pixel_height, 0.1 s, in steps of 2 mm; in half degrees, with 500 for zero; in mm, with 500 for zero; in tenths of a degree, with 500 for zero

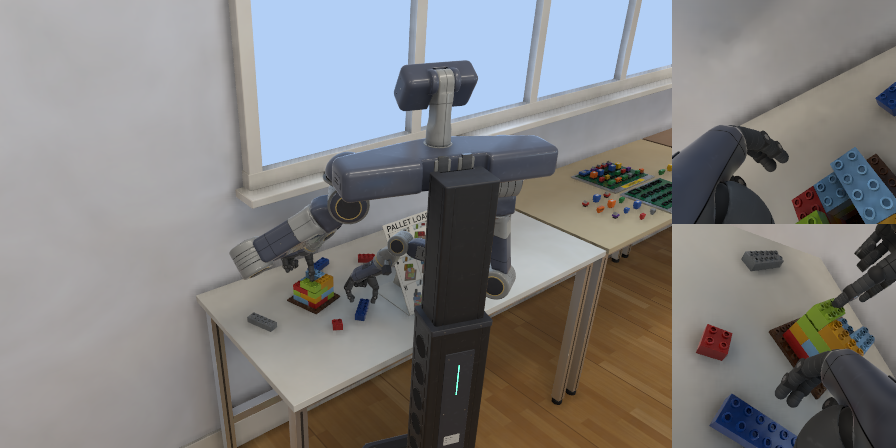R 74 1085 1594, 0 100 0, -98 0 22, 52, tips 15 13 124, 23 80 125, 7 80 126, -10 41 66, -22 39 60. L -127 1028 1664, 1 100 0, 78 -1 -63, 83, tips 14 3 124, 23 -95 125, 6 -95 125, -10 -40 62, -21 -39 58. Base. Camera 1917, 0 46 89, 100 1 0

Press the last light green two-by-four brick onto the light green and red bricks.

R362297416500500500501t500500500i500500500r500500500l500500500 L298274440500500500499t500500500i500500500m500500500r500500502l500500502 B500500500
